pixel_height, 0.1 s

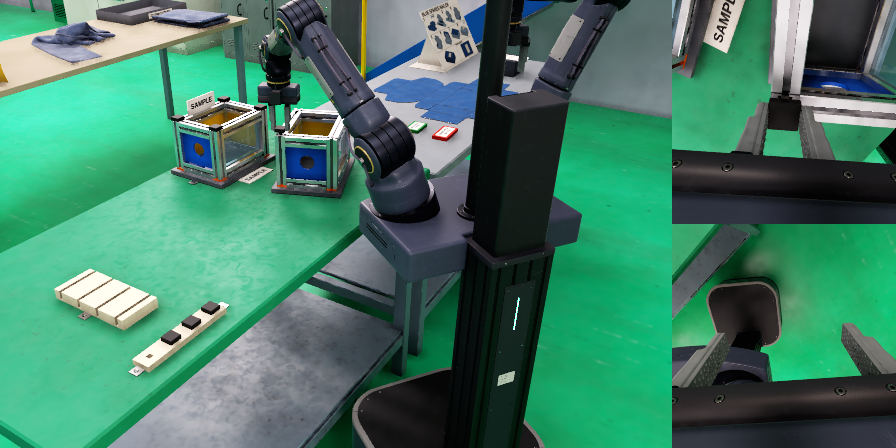R 463 537 1844, 0 100 0, 92 0 38, 110. L -159 686 1807, 0 100 0, 98 0 -17, 29. Base. Camera 888, 0 49 87, 100 0 0

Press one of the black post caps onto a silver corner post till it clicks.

R502069351500500500500 L280129190500500500491 B500500500
